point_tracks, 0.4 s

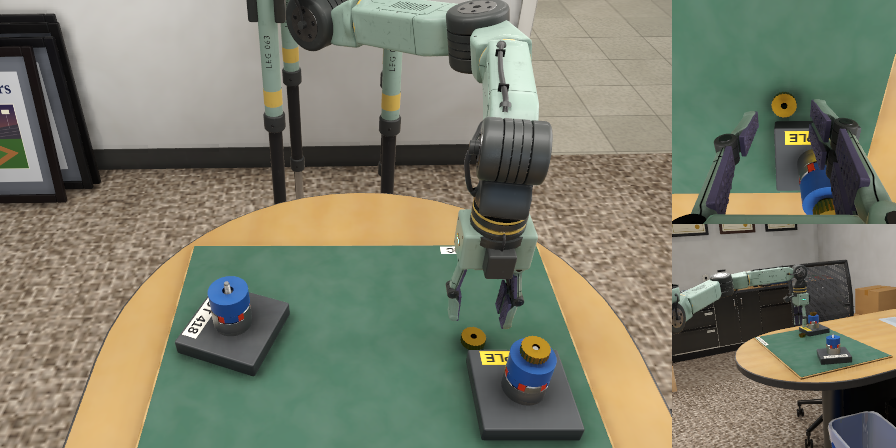R 190 110 787, 1 76 64, 100 0 -2, 53. Base. Camera 674, -1 -77 -64
0: (493.0, 238.7, 0.709)
1: (450.8, 306.3, 0.787)
2: (506.5, 306.7, 0.786)
base: (0.000, 0.000, 0.000)

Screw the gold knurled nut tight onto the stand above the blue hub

0: (487.9, 262.3, 0.734)
1: (447.4, 325.5, 0.812)
2: (501.5, 326.0, 0.811)
